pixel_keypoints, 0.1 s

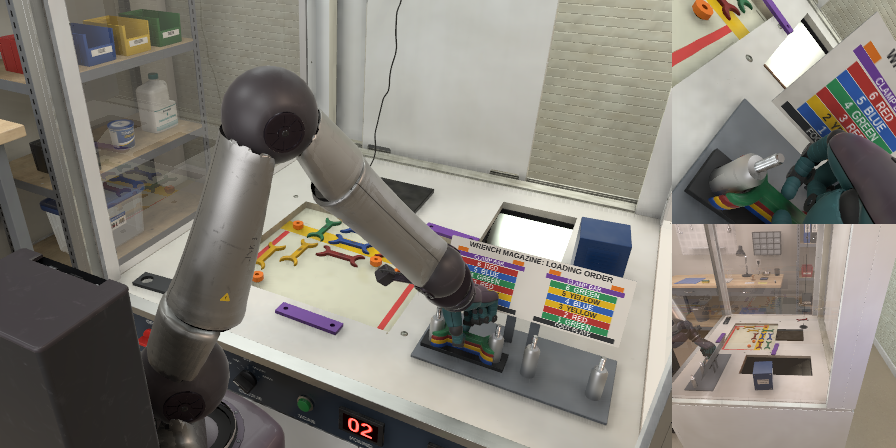R 222 195 1000, 19 89 42, 48 -46 75, 3, tips 17 33 107, 18 58 108, 6 45 63, -10 43 56, -22 41 51. Base. Camera 693, 1 -87 -49

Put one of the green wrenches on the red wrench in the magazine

R621580500627673502630664498t500502499i501498499m500500500r500500500l500500500 B500500500
